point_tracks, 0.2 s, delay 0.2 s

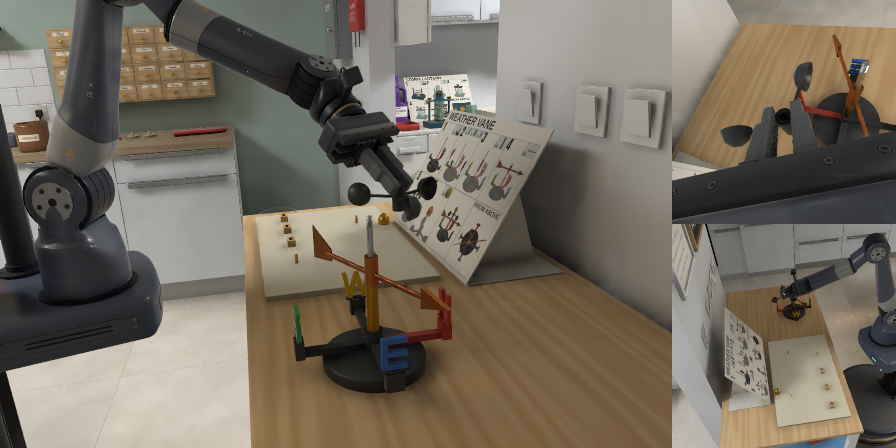R 87 -58 743, 55 74 -40, -76 24 -60, 16. Base. Camera 399, -5 -95 -30
0: (349.1, 125.2, 0.791)
1: (405.2, 179.2, 0.754)
2: (387.4, 184.2, 0.733)
base: (0.000, 0.000, 0.000)

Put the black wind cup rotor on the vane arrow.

0: (325.6, 100.3, 0.702)
1: (384.0, 160.7, 0.660)
2: (372.4, 163.6, 0.648)
